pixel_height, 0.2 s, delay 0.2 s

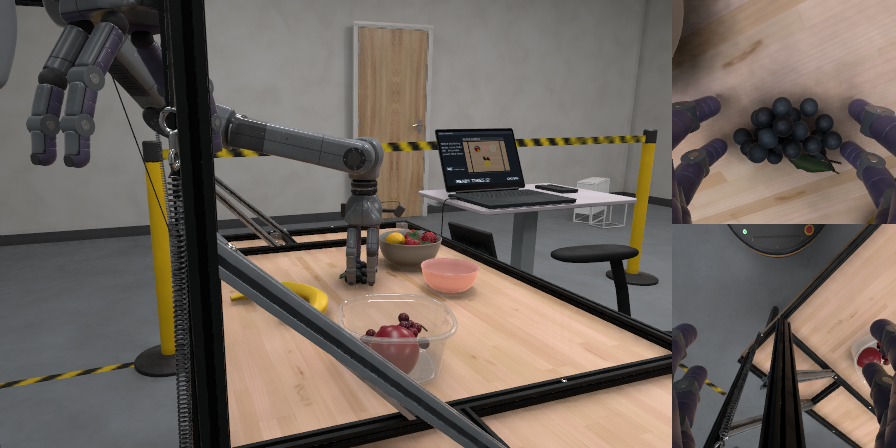R -201 26 508, 0 100 0, 44 0 90, 151, tips 22 -87 176, 22 87 176, -22 87 176, -22 -87 176. L 62 350 1099, 0 100 0, -13 0 -99, 113, tips 22 66 176, 22 -66 176, -22 -65 176, -22 66 176. Camera 374, 0 22 98, 100 1 0

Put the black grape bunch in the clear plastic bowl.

R139142348 L363269022500500500489t500493499i500505500m500504499r500496499
